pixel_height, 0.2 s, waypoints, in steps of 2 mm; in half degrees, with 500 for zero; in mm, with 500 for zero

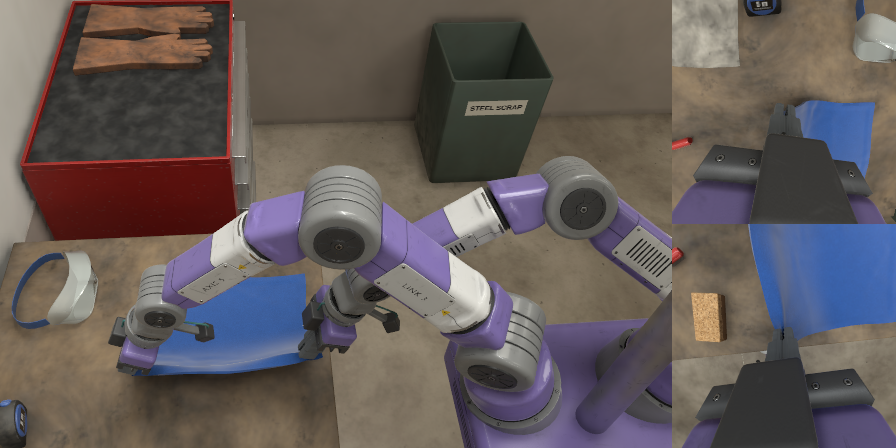R -3 947 523, -39 92 -6, -14 1 99, 3. L -296 946 488, -40 92 1, 3 0 100, 4. Camera 1974, 4 76 65, 100 -5 0

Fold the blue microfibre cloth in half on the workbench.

R307345514500500500498 L128359514500500500498
